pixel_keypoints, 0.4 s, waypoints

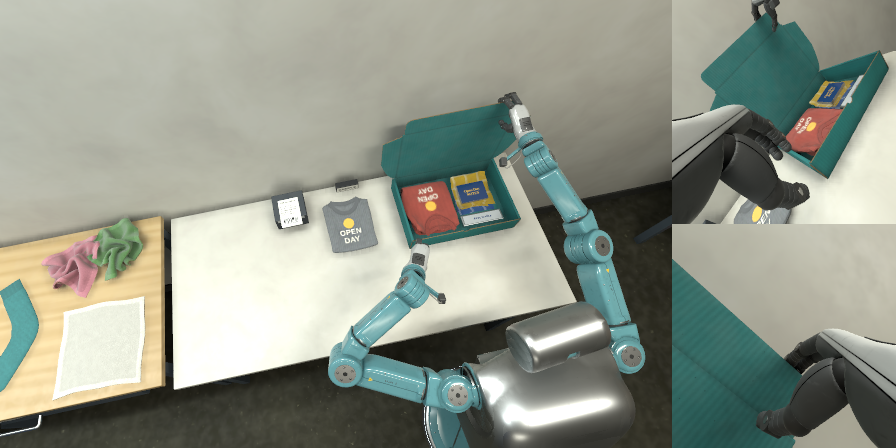R 522 -352 1214, -13 -47 88, -15 -86 -48, 52, tips 15 13 124, 21 80 125, 4 80 125. L 255 110 1196, 11 18 98, -22 96 -15, 44, tips 15 -18 125, 21 -77 125, 4 -76 126. Base. Camera 1344, -5 -42 -90

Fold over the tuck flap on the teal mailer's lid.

R685345499664346497665317501t500506500i500501500m500494500 L585545500579568499583534500t500500500i500500500m500500500 B500500500
